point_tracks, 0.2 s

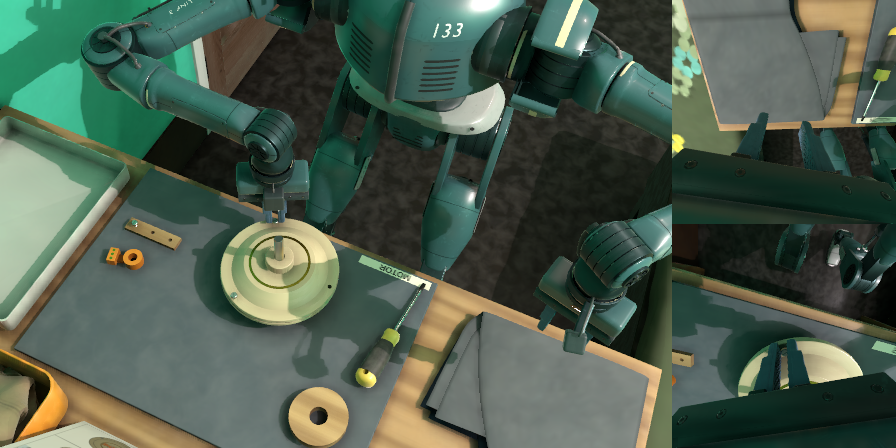R -103 -16 1240, -4 54 84, 100 -4 7, 10. L 310 149 1011, -4 55 84, -77 -55 32, 40. Base. Camera 1104, 4 -55 -83
0: (271.6, 171.0, 1.138)
1: (265.1, 213.8, 1.238)
2: (282.8, 213.1, 1.241)
10: (589.4, 290.1, 0.911)
11: (541.7, 318.2, 1.021)
12: (579.8, 344.3, 1.001)
base: (0.000, 0.000, 0.000)

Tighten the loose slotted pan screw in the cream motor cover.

0: (273.6, 170.9, 1.139)
1: (268.6, 210.5, 1.242)
2: (282.8, 216.6, 1.237)
10: (589.3, 290.0, 0.911)
11: (541.7, 318.1, 1.021)
12: (579.8, 344.3, 1.001)
